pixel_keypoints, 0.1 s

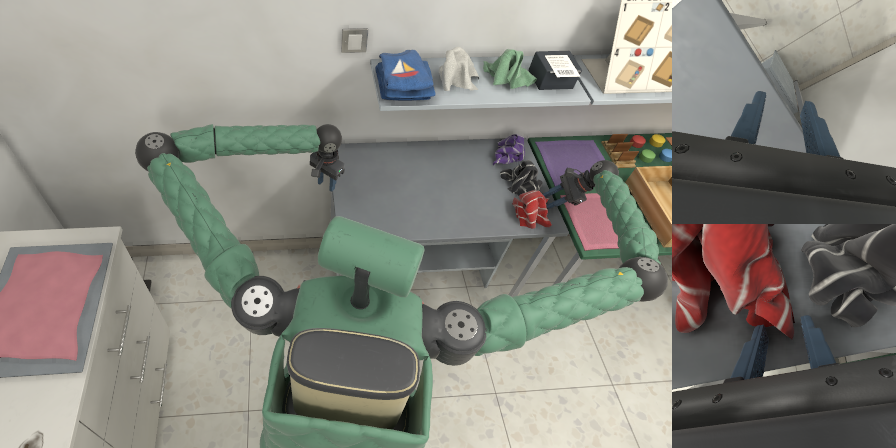R 786 -88 1827, -61 41 68, -8 -88 46, 38. L -33 -137 1691, -4 61 79, -79 -50 35, 40. Base. Camera 2120, 3 -61 -79

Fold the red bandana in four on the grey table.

R740441500712471501708455499 L490402500
